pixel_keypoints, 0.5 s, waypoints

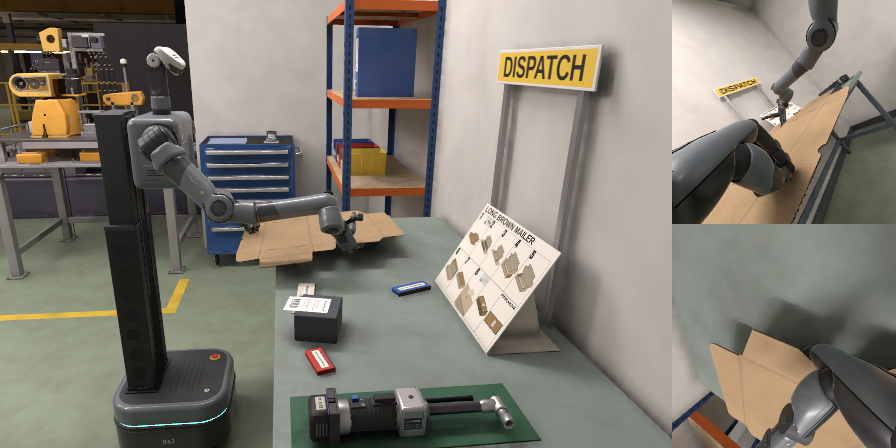R 71 26 1726, 30 -33 90, 14 94 30, 96, tips 17 -13 122, 29 105 124, 6 107 125, -18 107 121. L -350 28 1966, 46 88 -13, -60 41 68, 0, tips 15 -46 122, 24 -52 125, 6 -51 124, -13 -52 121. Base. Camera 1522, 1 -95 -31

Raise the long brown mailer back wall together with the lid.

R509527500517486500521532500t500500500i501504499m500500500r500499500 L419473478433510477436506478t505475487i499518491m500508496r500500500 B500500500
